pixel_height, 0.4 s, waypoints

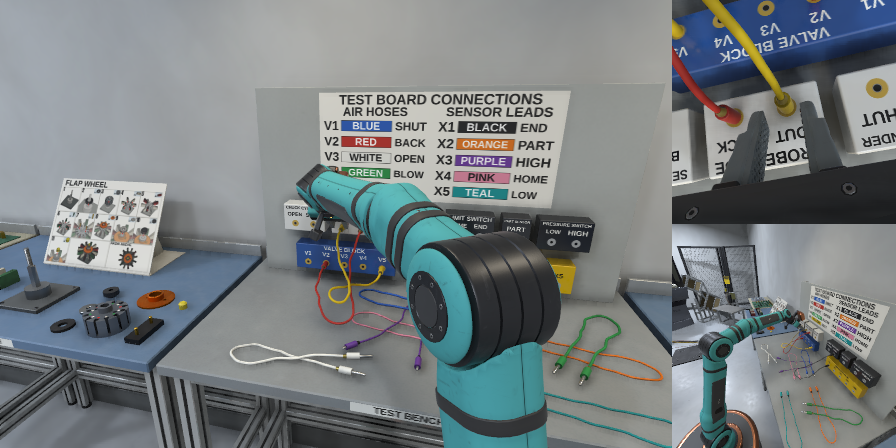R 5 359 1043, 20 64 74, -97 0 26, 28. Base. Camera 563, 0 33 95, 100 1 0

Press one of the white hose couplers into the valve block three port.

R336220219500500500500 B500500500
